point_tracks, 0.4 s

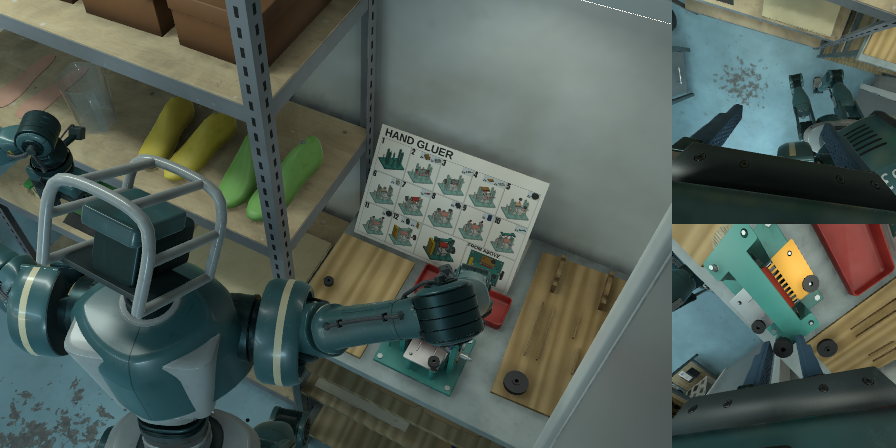R 253 236 1411, 2 62 79, 82 -46 34, 33. L -490 -21 1290, 2 62 78, 88 36 -31, 110. Base. Camera 1421, -2 -62 -79
0: (464.3, 306.7, 1.317)
1: (447.2, 343.3, 1.402)
2: (466.4, 330.2, 1.420)
10: (55.4, 169.0, 1.196)
11: (103.8, 224.4, 1.270)
12: (51.4, 200.3, 1.310)
base: (0.000, 0.000, 0.000)

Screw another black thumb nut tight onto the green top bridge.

0: (464.3, 306.7, 1.318)
1: (456.5, 348.1, 1.396)
2: (457.0, 325.8, 1.428)
10: (55.4, 169.1, 1.196)
11: (103.8, 224.5, 1.270)
12: (51.4, 200.4, 1.310)
